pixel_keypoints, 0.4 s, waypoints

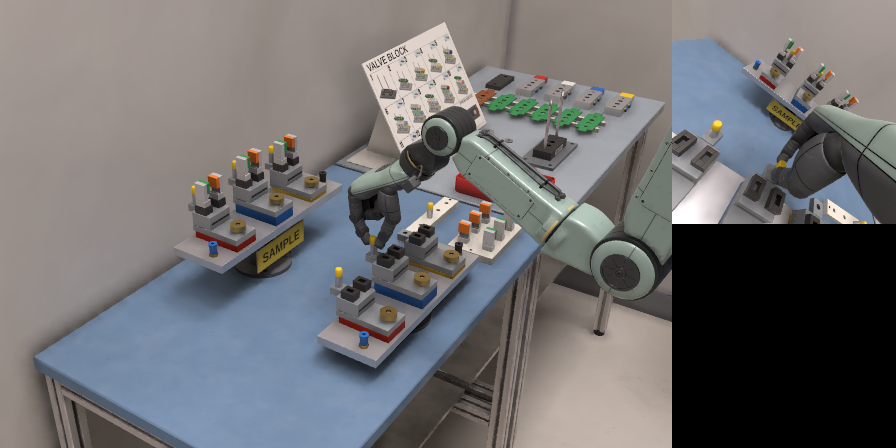R 67 25 1480, 0 87 50, -83 -28 48, 0, tips 20 43 148, 22 68 149, 9 54 76, -13 52 68. Base. Camera 1763, 0 -87 -50

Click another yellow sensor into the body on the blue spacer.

R538433502541524502532520502t505532486i506469484m500500499r500500500 B500500500
